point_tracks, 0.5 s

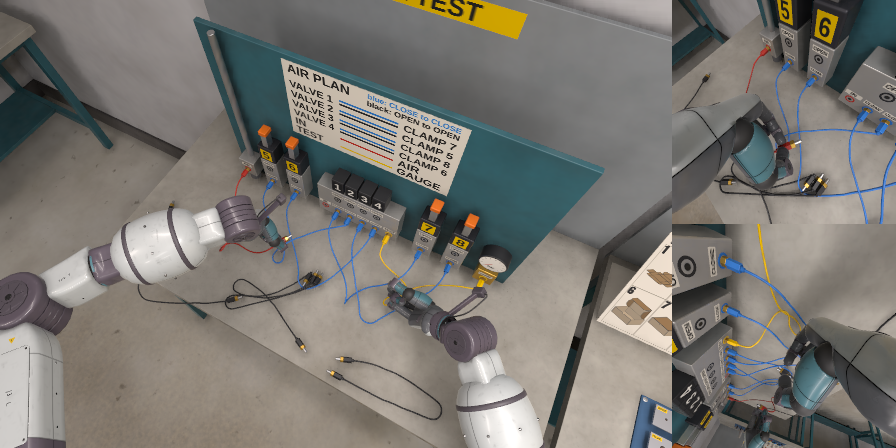R 128 154 1061, -75 -55 36, 6 48 87, 8, tips 24 38 133, 26 79 136, 9 54 93. L -150 53 1148, 46 58 67, 51 45 -74, 0, tips 25 -44 133, 27 -70 136, 9 -56 79. Base. Camera 1949, -3 -47 -88
0: (426.6, 315.0, 1.018)
1: (386.7, 282.7, 1.048)
2: (386.2, 286.7, 1.073)
3: (0.024, 0.038, 0.133)
4: (0.026, 0.079, 0.136)
5: (0.009, 0.054, 0.093)
10: (252.9, 216.3, 1.068)
11: (280.7, 244.6, 1.140)
12: (277.7, 241.0, 1.155)
13: (0.025, -0.044, 0.133)
14: (0.027, -0.070, 0.136)
15: (0.009, -0.056, 0.079)
base: (0.000, 0.000, 0.000)

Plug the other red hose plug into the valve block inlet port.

0: (426.6, 315.0, 1.018)
1: (386.8, 282.6, 1.048)
2: (386.2, 286.8, 1.073)
3: (0.023, 0.037, 0.133)
4: (0.027, 0.079, 0.136)
5: (0.009, 0.054, 0.092)
10: (270.8, 216.4, 1.079)
11: (301.7, 239.4, 1.154)
12: (297.0, 237.7, 1.168)
13: (0.026, -0.053, 0.128)
14: (0.029, -0.059, 0.130)
